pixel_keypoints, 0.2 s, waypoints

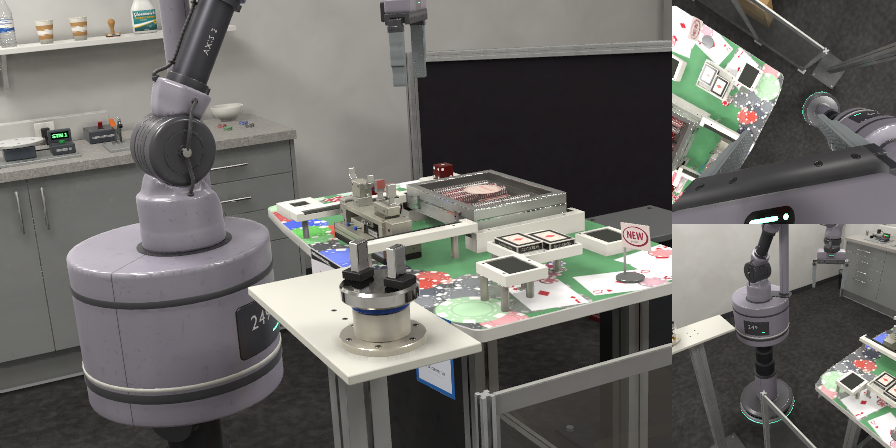R 137 -276 1744, 8 96 26, -37 27 -89, 110. Camera 1552, -8 -96 -26

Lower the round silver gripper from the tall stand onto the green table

R567183480582276480560290479
